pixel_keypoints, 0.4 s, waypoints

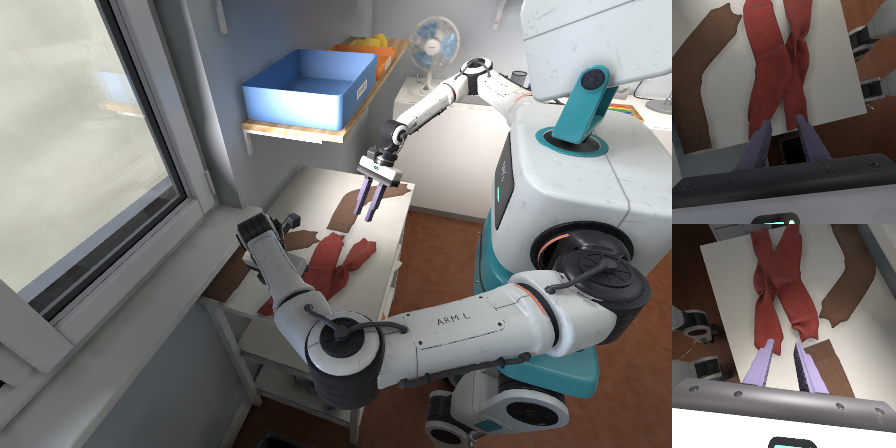R 85 -30 1024, -31 88 36, -68 -47 56, 36. L -107 164 810, 13 57 81, 91 26 -33, 44. Base. Camera 1545, -2 -75 -66

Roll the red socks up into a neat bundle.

R538442508534503506518489509 L455578520475617518456607511 B500500500
